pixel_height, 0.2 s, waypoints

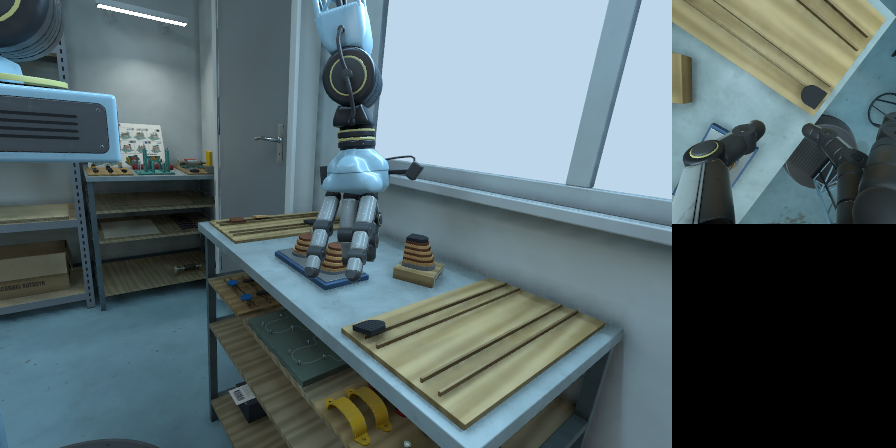R 58 198 558, 13 99 -8, -39 -2 -92, 49, tips 0 -38 176, 30 125 157, 0 35 178, -30 124 157. Base. Camera 307, 2 25 97, 100 -7 0

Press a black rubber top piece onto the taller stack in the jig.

R362260105496516495500t500500500i500499501m500500500r500500500
